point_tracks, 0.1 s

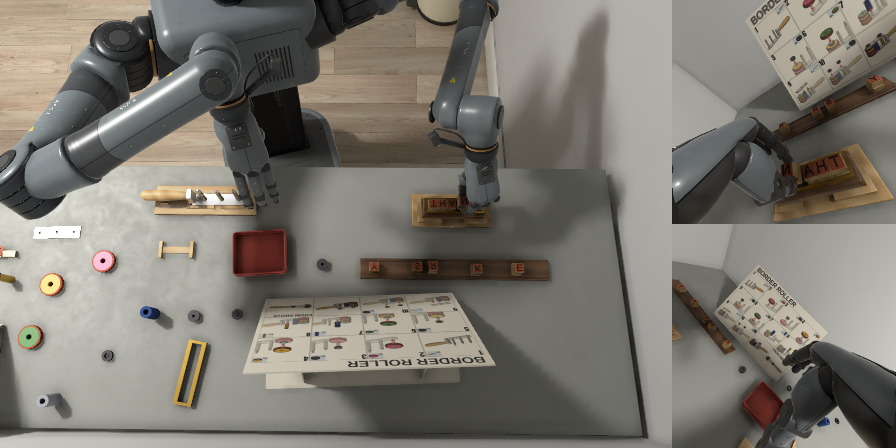R -136 -99 889, 1 26 97, 25 93 -25, 96, tips 17 -13 122, 29 106 123, 6 107 125, -18 107 121. L 286 -50 1072, 0 27 96, -27 -93 26, 6, tips 16 -29 123, 25 -59 125, 6 -45 64, -14 -42 56. Base. Camera 1107, -1 -26 -97
0: (248.6, 141.0, 0.773)
1: (253.6, 140.4, 0.904)
2: (267.3, 197.9, 0.875)
3: (0.017, -0.013, 0.122)
4: (0.029, 0.106, 0.123)
5: (0.006, 0.107, 0.125)
6: (-0.018, 0.107, 0.121)
10: (480.4, 181.1, 0.956)
11: (462.9, 194.9, 1.075)
12: (466.9, 205.9, 1.068)
13: (0.016, -0.029, 0.123)
14: (0.025, -0.059, 0.125)
15: (0.006, -0.045, 0.064)
16: (-0.014, -0.042, 0.056)
base: (0.000, 0.000, 0.000)

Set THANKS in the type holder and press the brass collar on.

0: (248.5, 141.1, 0.774)
1: (253.6, 140.4, 0.904)
2: (267.3, 197.9, 0.875)
10: (479.3, 182.0, 0.961)
11: (462.4, 197.0, 1.079)
12: (465.4, 205.3, 1.074)
13: (0.019, -0.042, 0.120)
14: (0.024, -0.046, 0.121)
16: (-0.013, -0.042, 0.057)
